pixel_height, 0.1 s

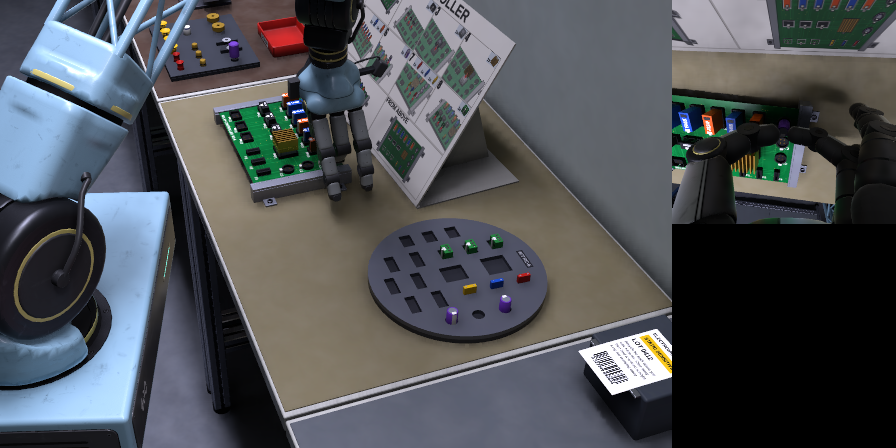R -16 869 1303, -1 100 6, 37 7 -92, 8, tips 0 -17 158, 30 94 176, 0 14 160, -30 108 170. Camera 919, 0 62 79, 100 0 0

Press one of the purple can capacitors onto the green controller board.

R326152045500500500492t500505497i500500500m500492496r500500500
